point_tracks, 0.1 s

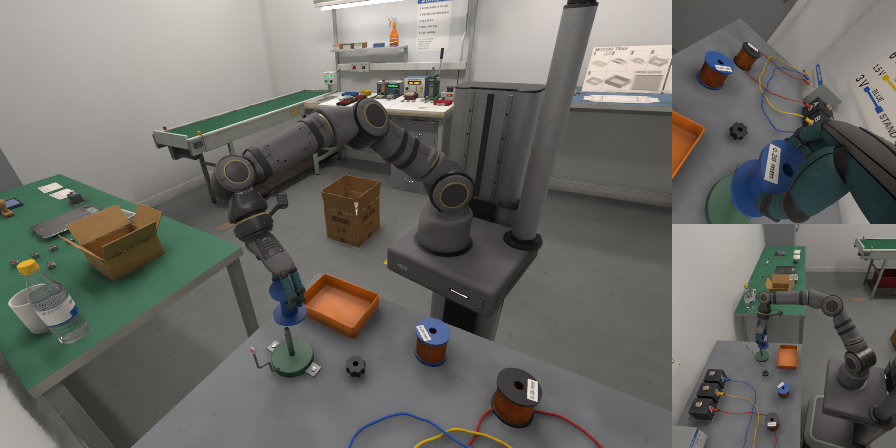R -85 122 578, 8 85 51, 57 38 -72, 36, tips 13 15 104, 21 68 105, 5 60 104. Base. Camera 539, -8 -86 -51
0: (274.1, 235.5, 0.516)
1: (278.5, 284.9, 0.598)
2: (293.7, 302.2, 0.557)
3: (0.013, 0.015, 0.104)
4: (0.021, 0.068, 0.105)
5: (0.005, 0.060, 0.104)
base: (0.000, 0.000, 0.000)

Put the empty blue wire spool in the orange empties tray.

0: (302.6, 222.0, 0.567)
1: (305.4, 271.0, 0.644)
2: (316.7, 281.7, 0.614)
3: (0.014, 0.029, 0.102)
4: (0.020, 0.060, 0.105)
5: (0.005, 0.054, 0.103)
